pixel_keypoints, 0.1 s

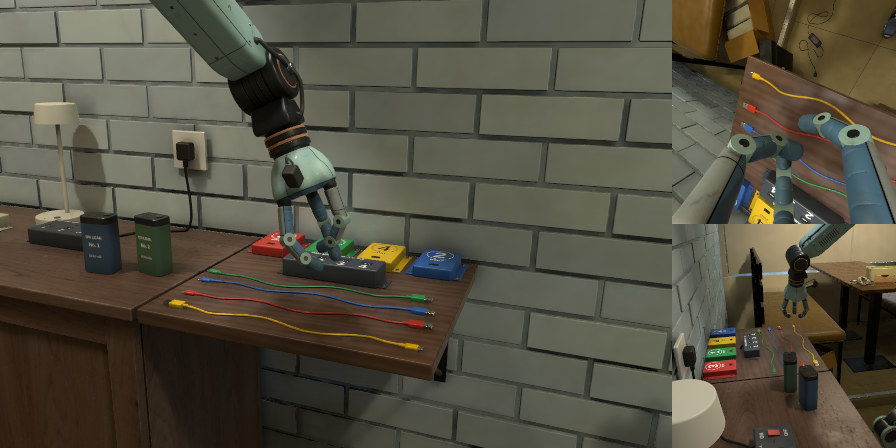R -5 41 801, 37 93 6, -77 27 57, 27, tips 0 12 127, 23 13 147, -23 13 147. Base. Camera 1159, 1 -97 -26

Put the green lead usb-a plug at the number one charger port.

R467433490518545494490560488t500500500i501500500m500501500
